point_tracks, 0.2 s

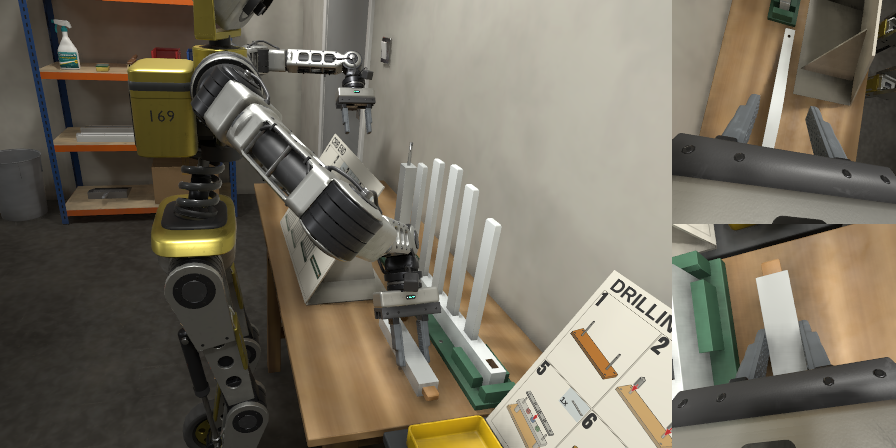R 137 238 859, 10 98 -14, -97 6 -24, 35. L 65 -279 1420, 8 98 -17, -97 5 -23, 56. Base. Camera 588, 5 -91 -41
0: (403.8, 288.9, 0.877)
1: (426.1, 354.5, 0.866)
2: (397.2, 358.5, 0.853)
10: (353.4, 90.1, 1.440)
11: (344.7, 128.3, 1.411)
12: (369.4, 128.3, 1.428)
base: (0.000, 0.000, 0.000)

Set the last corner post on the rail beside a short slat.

0: (403.8, 288.9, 0.877)
1: (423.4, 354.9, 0.865)
2: (399.8, 358.1, 0.854)
10: (353.5, 90.2, 1.440)
11: (344.7, 128.3, 1.411)
12: (369.5, 128.3, 1.429)
